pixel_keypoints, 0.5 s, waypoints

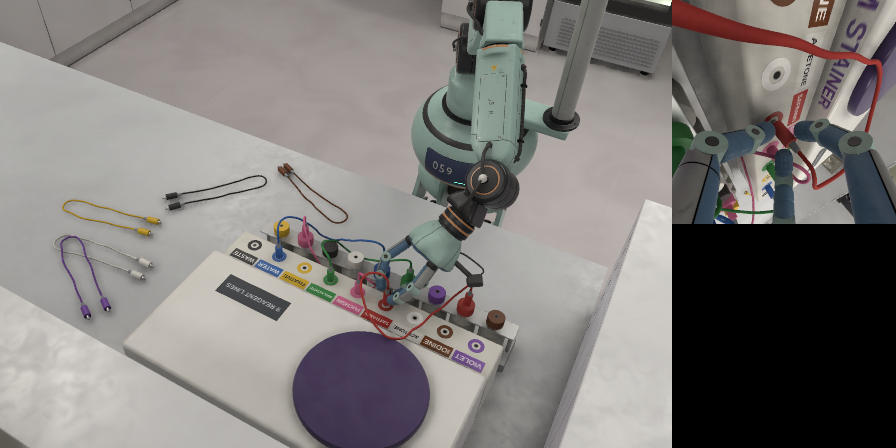R 98 119 1138, -64 73 25, -61 -28 -74, 22, tips 0 -18 147, 17 9 146, -17 10 147. Base. Camera 1027, 1 -71 -70

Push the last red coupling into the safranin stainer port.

R597520486563599496546594494t500498500i500501500m500500500 B500500500
